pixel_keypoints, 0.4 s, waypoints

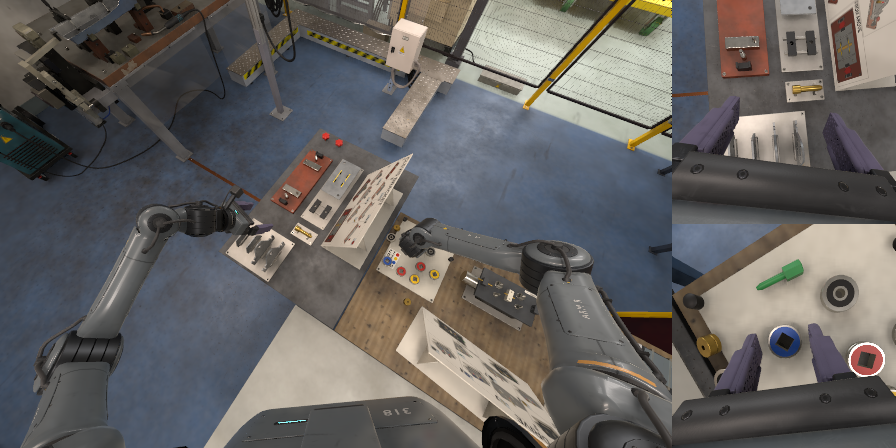R 320 85 931, 33 8 94, 63 73 -28, 53. L -257 -23 740, 38 -7 92, 69 68 -23, 94. Camera 930, 0 -36 -93

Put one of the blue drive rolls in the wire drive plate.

R575529518569519516582539516 L392491500433506500412471500
